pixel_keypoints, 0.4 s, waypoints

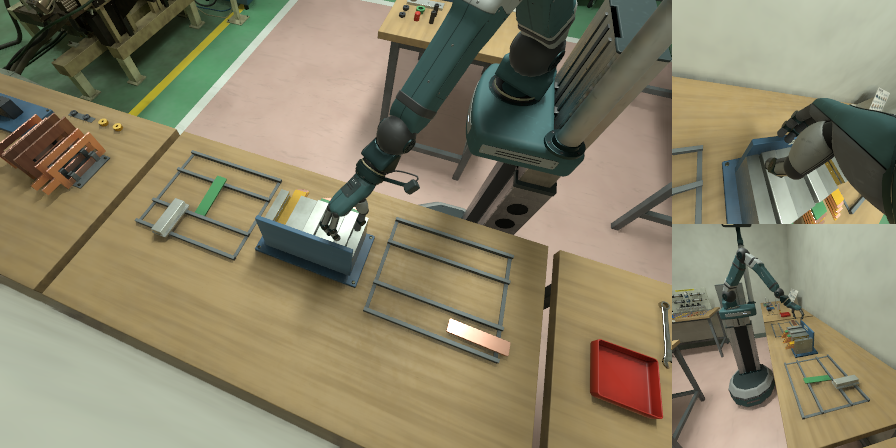R 25 15 741, 3 68 74, -91 32 -25, 38, tips 15 21 124, 21 74 126, 4 74 125. Base. Camera 842, -1 -50 -87

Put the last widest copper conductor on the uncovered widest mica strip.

R510449500523502501497515498t500500500i500500500m500500500 B497500509
